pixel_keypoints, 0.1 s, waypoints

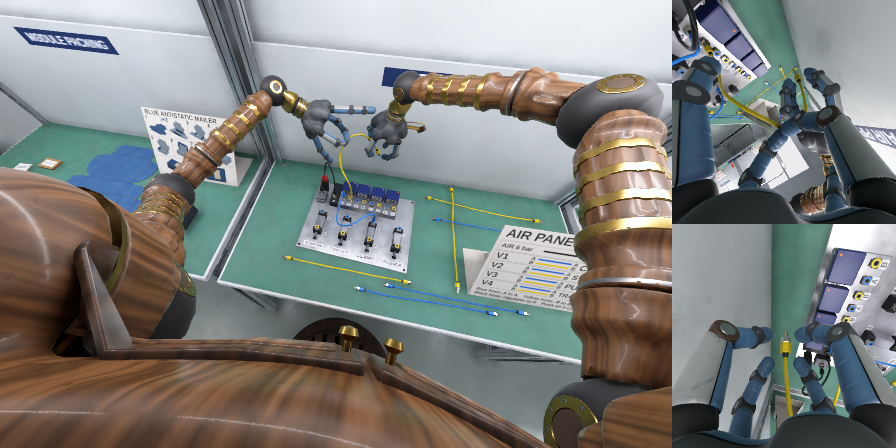R 171 -299 910, -11 30 95, -79 56 -27, 50, tips 0 -35 178, 34 0 178, 0 34 178, -35 0 178. L 44 -303 817, 82 34 46, 3 -83 56, 0, tips 0 8 164, 116 0 176, -2 -8 164, -130 0 171. Base. Camera 874, 0 -50 -87

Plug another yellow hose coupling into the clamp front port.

R551357503549381505534395501t500499500i502500501m500502501r498500501 L483345500511370500511375500t500481482i500500500m502528472r500500500 B500500500
